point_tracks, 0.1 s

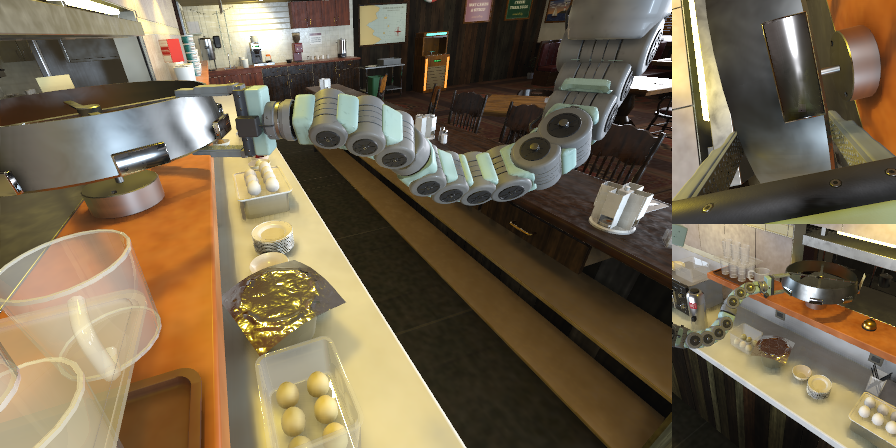R -260 -184 595, -99 -2 12, 5 85 52, 91. Base. Camera 1713, -6 -86 -51
0: (255.4, 120.3, 0.581)
1: (182.9, 89.2, 0.567)
2: (199.9, 151.5, 0.624)
base: (0.000, 0.000, 0.000)

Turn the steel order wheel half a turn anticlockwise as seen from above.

0: (264.0, 112.0, 0.636)
1: (195.1, 85.8, 0.611)
2: (210.0, 143.3, 0.667)
base: (0.000, 0.000, 0.001)
